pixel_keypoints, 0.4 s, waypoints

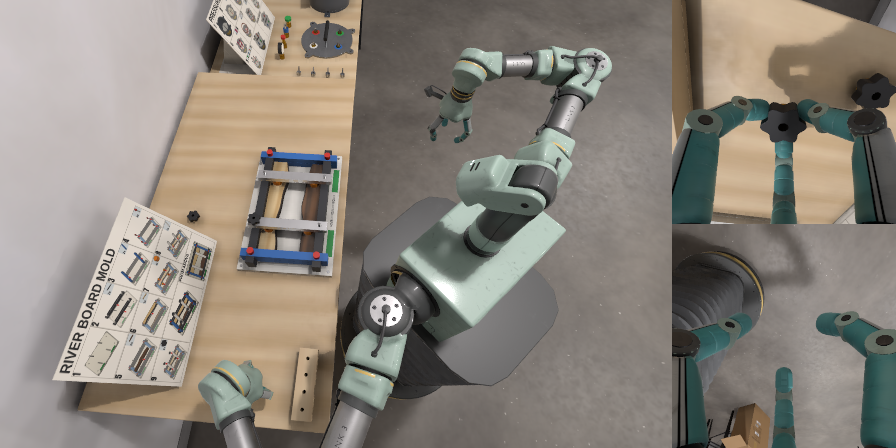R 339 -283 1053, 1 44 90, 91 -37 17, 64, tips 0 -40 147, 35 20 147, -35 20 146. L -209 412 860, 1 43 90, -76 59 -27, 28, tips 0 21 146, 19 -11 146, -19 -11 146. Base. Camera 1002, -1 -43 -90

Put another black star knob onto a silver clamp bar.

R620319500597368501618357500t500499499i500500500m499500500 L390634496400655498410640495t500485493i482510490m519511490 B500500500
